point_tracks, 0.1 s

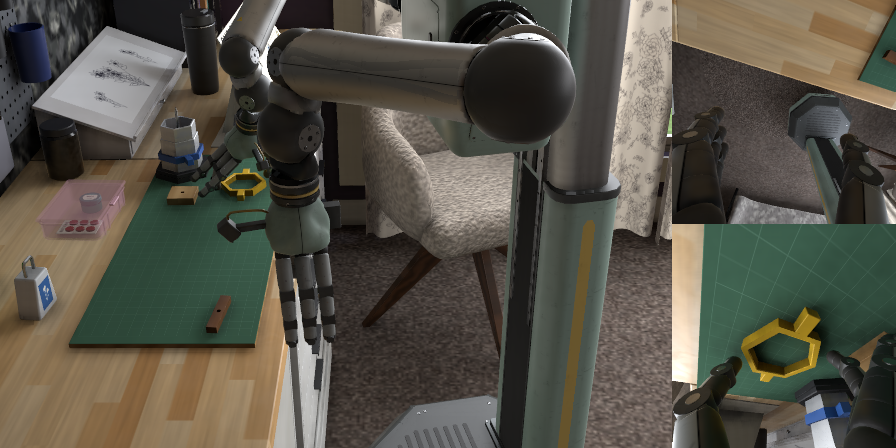R -197 -98 1849, -17 66 73, -87 25 -43, 98, tips 0 -59 145, 23 101 130, 0 57 147, -23 101 131. L -43 95 1119, 4 87 49, -17 -47 86, 126, tips 0 76 145, 23 -74 147, 0 -74 147, -23 -74 147. Base. Camera 841, -3 -87 -49
0: (247.4, 134.8, 1.762)
1: (267.2, 170.4, 1.875)
2: (216.0, 183.1, 1.824)
3: (0.000, -0.059, 0.145)
4: (0.023, 0.101, 0.130)
5: (0.000, 0.057, 0.147)
6: (-0.023, 0.101, 0.131)
10: (295.5, 214.9, 1.061)
11: (293.8, 267.6, 1.183)
12: (309.1, 330.4, 1.056)
13: (0.000, 0.076, 0.145)
14: (0.023, -0.074, 0.147)
15: (0.000, -0.074, 0.147)
16: (-0.023, -0.074, 0.147)
base: (0.000, 0.000, 0.000)

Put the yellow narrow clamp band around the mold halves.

0: (247.9, 137.4, 1.765)
1: (267.2, 172.9, 1.878)
2: (215.8, 185.3, 1.827)
3: (0.000, -0.060, 0.145)
4: (0.023, 0.102, 0.129)
5: (0.000, 0.057, 0.146)
6: (-0.023, 0.103, 0.129)
10: (295.6, 214.9, 1.061)
11: (293.8, 267.6, 1.183)
12: (309.1, 330.3, 1.056)
